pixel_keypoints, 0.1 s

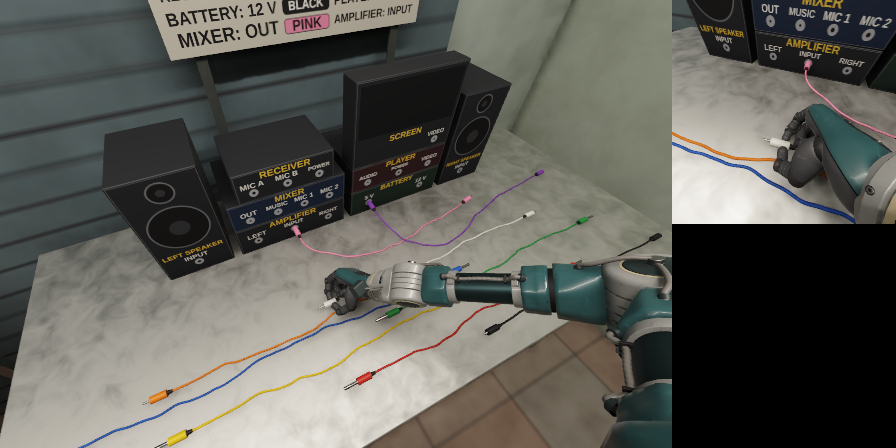R -12 187 710, -48 74 47, -43 -67 61, 1, tips 18 34 106, 19 56 108, 7 44 68, -10 40 60, -21 39 54. Base. Camera 651, 0 -67 -74

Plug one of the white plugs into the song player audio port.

R520566499495621502493614496t501515491i502485490m500500497r500501497l500501498 B500500500
